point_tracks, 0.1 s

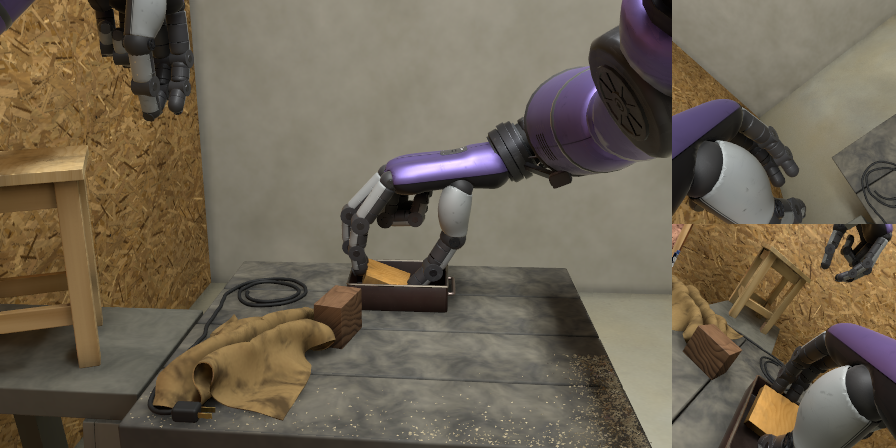R 81 69 1138, -35 88 30, -93 -38 2, 64, tips 26 35 218, 42 124 219, 11 126 219, -17 75 98, -39 73 89. L -260 -182 1076, 2 96 28, -13 28 -95, 32, tips 26 -52 218, 42 -111 219, 11 -111 219, -17 -70 115, -37 -69 104. Camera 438, -3 -96 -28
0: (417.4, 198.1, 1.102)
1: (412.7, 277.5, 1.137)
2: (362.3, 257.1, 1.139)
3: (0.026, 0.035, 0.218)
4: (0.042, 0.124, 0.219)
5: (0.011, 0.126, 0.219)
6: (-0.017, 0.075, 0.098)
7: (-0.039, 0.073, 0.089)
10: (149.8, 14.0, 1.043)
11: (151.0, 101.1, 1.052)
12: (164.0, 96.9, 1.101)
13: (0.026, -0.052, 0.218)
14: (0.042, -0.111, 0.219)
15: (0.011, -0.111, 0.219)
16: (-0.017, -0.070, 0.115)
17: (-0.037, -0.069, 0.104)

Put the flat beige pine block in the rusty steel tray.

0: (417.1, 198.2, 1.101)
1: (414.0, 278.0, 1.137)
2: (361.2, 256.9, 1.139)
3: (0.027, 0.032, 0.218)
4: (0.042, 0.127, 0.219)
5: (0.011, 0.128, 0.219)
6: (-0.018, 0.075, 0.098)
7: (-0.039, 0.073, 0.090)
10: (149.8, 13.7, 1.043)
11: (151.1, 100.9, 1.052)
12: (164.0, 96.6, 1.101)
13: (0.026, -0.053, 0.218)
14: (0.042, -0.111, 0.220)
15: (0.011, -0.110, 0.219)
16: (-0.018, -0.070, 0.115)
